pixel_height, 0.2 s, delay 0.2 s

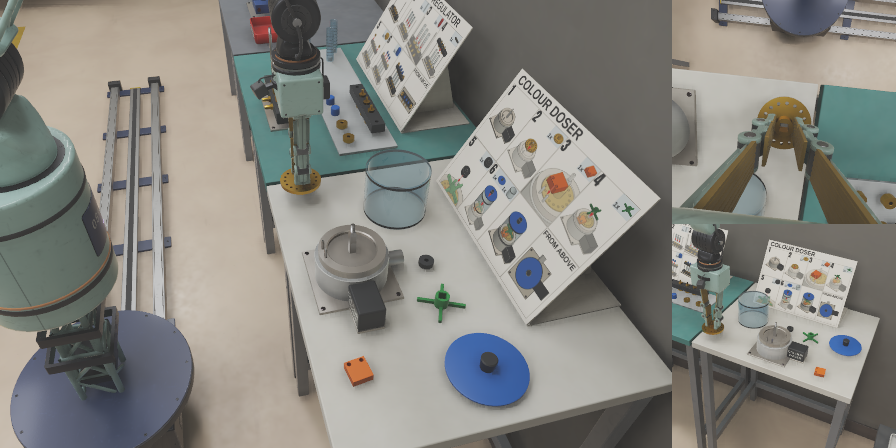R -70 708 938, 0 100 0, -21 0 98, 27. Base. Camera 786, 1 68 73, 100 -1 0

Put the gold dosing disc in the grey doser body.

R308156143500497500473 B500500500
